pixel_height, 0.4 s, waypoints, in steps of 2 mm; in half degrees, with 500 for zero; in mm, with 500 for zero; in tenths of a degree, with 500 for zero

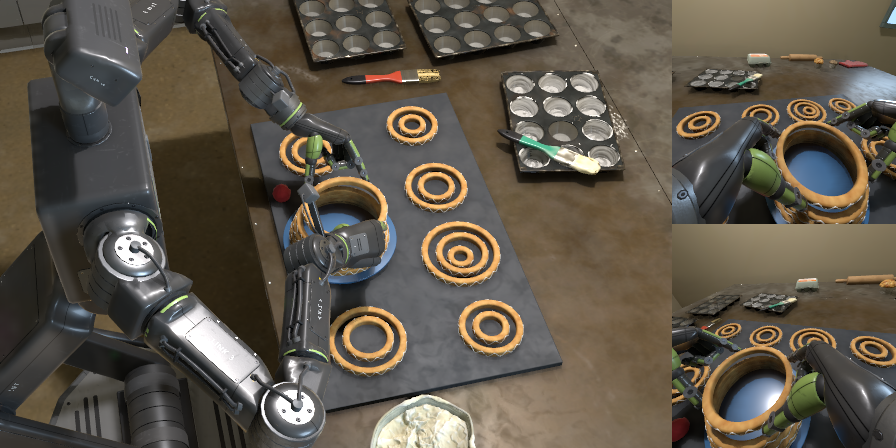R 31 1387 1119, -14 75 65, 97 -1 23, 66, tips 12 -8 124, 13 102 125, 6 44 67, -10 42 59, -22 41 54. L 1 1390 1239, 16 75 -64, -97 1 -24, 65, tips 14 8 124, 14 -101 125, 6 -43 74, -10 -40 66, -21 -39 60. Base. Camera 2288, 0 77 63, 100 0 0

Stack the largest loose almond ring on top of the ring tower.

R348238447500499500485t503506502i502494502m500500500r500499501l500500500 L333189447499500500485t505493502i502507502m500500500r500499499l500499500
